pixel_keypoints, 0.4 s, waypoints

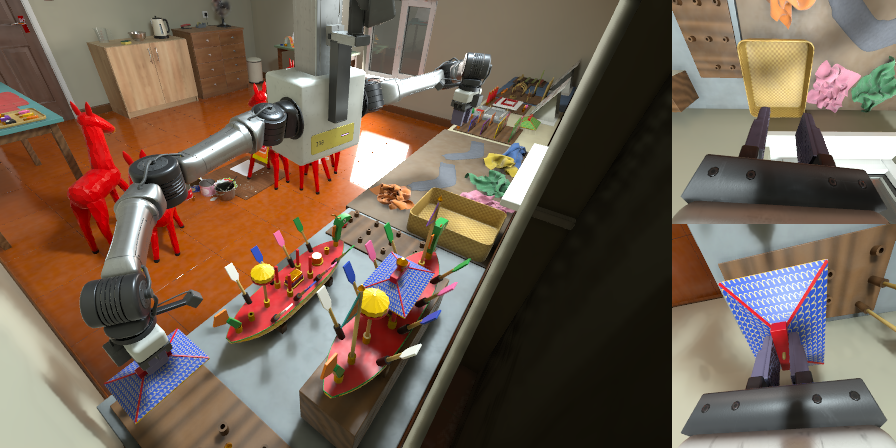R -342 252 595, -4 79 62, 81 39 -44, 15. L 434 -364 1114, -4 78 62, 72 -41 56, 34. Base. Camera 1552, 4 -79 -62

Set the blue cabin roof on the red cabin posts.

R310568476328631474334640485 L632290500 B500500500
